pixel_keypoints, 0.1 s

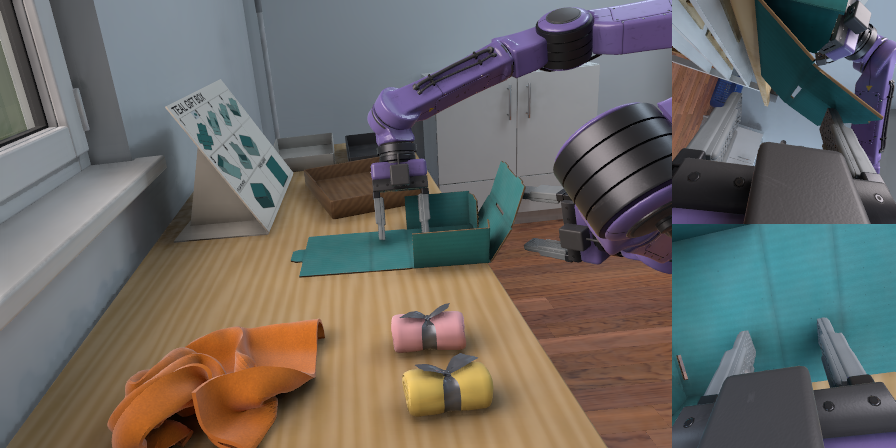R 119 13 986, 8 100 -2, -99 8 8, 65. L 311 -8 893, -59 -13 80, -26 -90 -34, 81. Base. Camera 1172, -11 -93 -35

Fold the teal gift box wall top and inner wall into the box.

R560414502592512502541518502 L757495504678443500689527500 B500500500
